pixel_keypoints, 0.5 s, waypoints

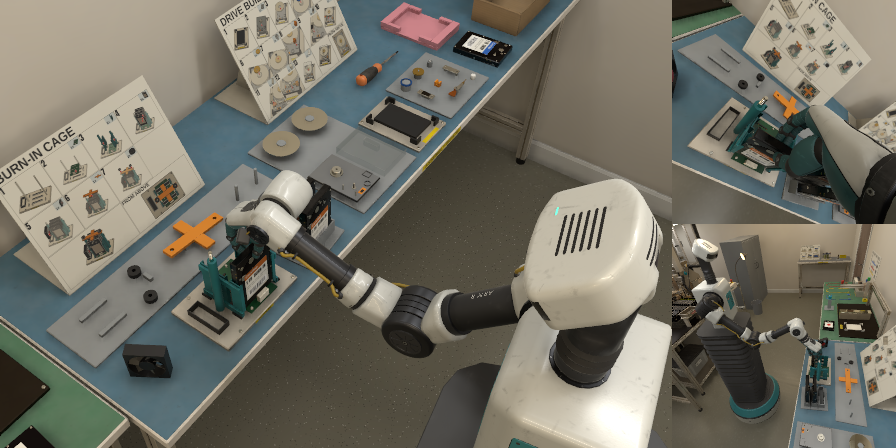R -172 51 1473, 3 69 73, -81 -41 42, 14, tips 15 31 124, 24 60 125, 7 60 124, -10 43 56, -22 42 51. Base. Camera 2154, 1 -67 -74

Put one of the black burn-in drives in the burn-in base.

R407484509418549510410543506t503527490i498489496m499489495r500500500l500500500 B500500500
